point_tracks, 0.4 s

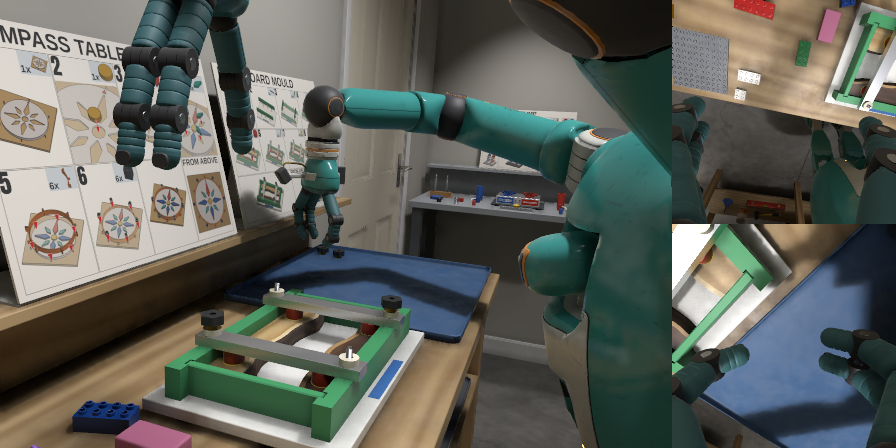R -33 29 978, -6 98 19, -48 -19 86, 56, tips 0 -37 134, 12 36 136, -12 36 136. L -94 -61 388, -5 98 19, 20 -18 96, 126, tips 0 75 145, 12 -74 147, -12 -74 147. Base. Camera 1218, 5 -98 -19
0: (319.9, 172.5, 0.955)
1: (326.4, 244.1, 0.946)
2: (307.3, 234.8, 1.011)
3: (0.000, -0.037, 0.134)
4: (0.012, 0.036, 0.136)
5: (-0.012, 0.036, 0.136)
10: (203.5, -43.3, 0.365)
11: (240.5, 135.4, 0.459)
12: (147.9, 141.2, 0.318)
13: (0.000, 0.075, 0.145)
14: (0.012, -0.074, 0.147)
15: (-0.012, -0.074, 0.147)
base: (0.000, 0.000, 0.000)

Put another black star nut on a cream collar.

0: (339.7, 169.9, 1.038)
1: (350.7, 235.8, 1.029)
2: (323.2, 227.5, 1.093)
3: (0.000, -0.042, 0.141)
4: (0.012, 0.041, 0.143)
5: (-0.012, 0.041, 0.143)
10: (203.7, -42.9, 0.366)
11: (240.7, 135.7, 0.459)
12: (148.3, 141.4, 0.318)
